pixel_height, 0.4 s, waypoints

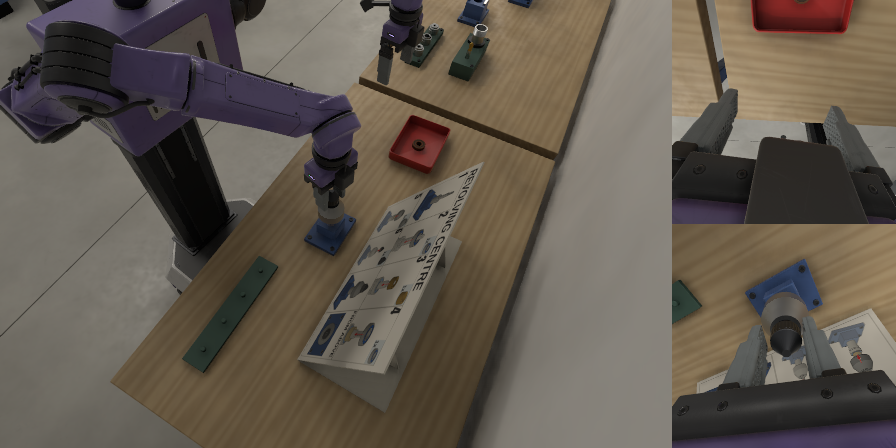R 8 667 472, 0 100 0, 72 -1 69, 39. L 160 611 816, 0 100 0, -60 0 -80, 94. Base. Camera 809, 2 85 52, 100 -3 0

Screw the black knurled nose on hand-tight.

R330196142500384500500 L394066198500500500500 B500500500
